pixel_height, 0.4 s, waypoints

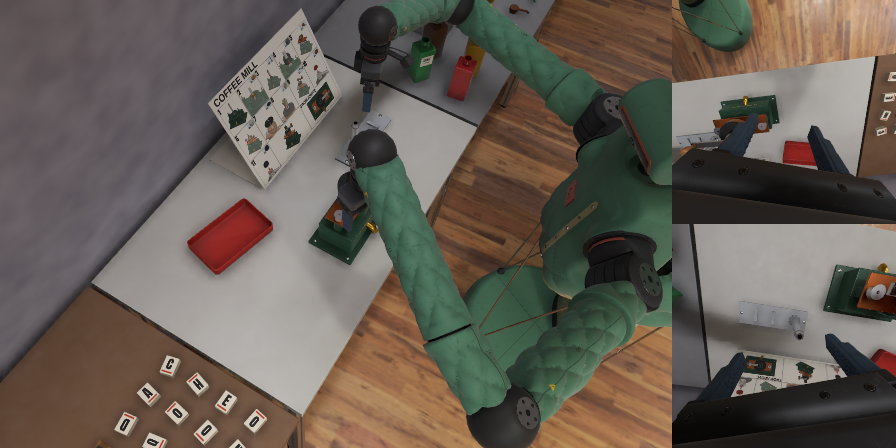R 136 1137 1075, 0 100 0, -15 0 -99, 110. L 101 1052 644, 0 100 -1, -78 0 -63, 70. Camera 1384, 4 86 51, 100 -4 0

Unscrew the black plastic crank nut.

R369089247500500500500 L358197322501550500500
